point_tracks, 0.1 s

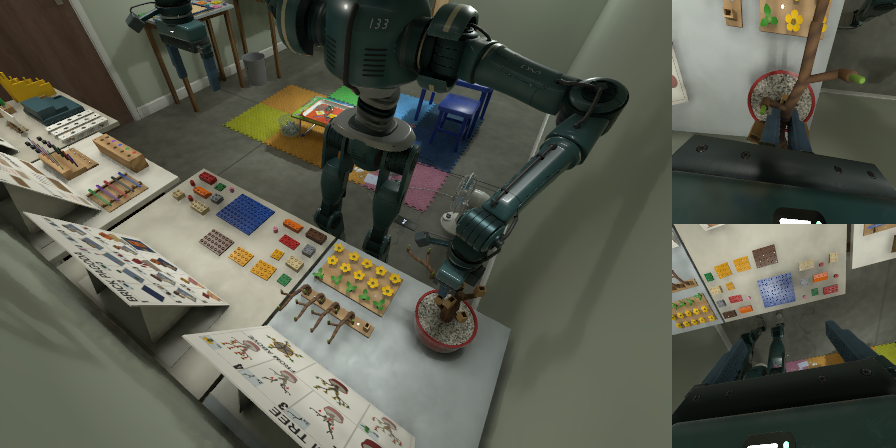R -334 -351 727, -1 65 76, -83 -42 36, 110. L 246 145 677, -1 65 76, 65 -58 50, 11. Base. Camera 779, 1 -65 -76
0: (177.6, 19.8, 0.636)
1: (215.5, 84.6, 0.704)
2: (179.6, 71.1, 0.751)
10: (461.7, 257.2, 0.586)
11: (447.3, 282.7, 0.685)
12: (440.9, 292.2, 0.669)
base: (0.000, 0.000, 0.000)

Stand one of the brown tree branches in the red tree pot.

0: (177.6, 19.8, 0.637)
1: (215.5, 84.6, 0.704)
2: (179.6, 71.0, 0.751)
10: (461.1, 257.4, 0.589)
11: (446.5, 283.5, 0.686)
12: (441.1, 291.5, 0.673)
